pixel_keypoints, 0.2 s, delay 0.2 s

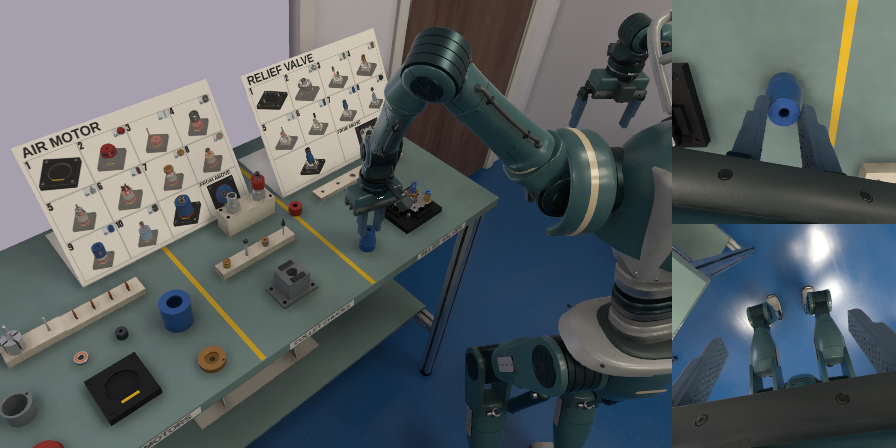R 586 -227 1249, -5 71 70, 99 -4 12, 110. L 73 7 1229, -5 72 70, -88 29 -37, 28. Base. Camera 920, 5 -71 -70

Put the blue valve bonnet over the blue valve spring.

R782274500 L538436495529501499536497491 B500500500
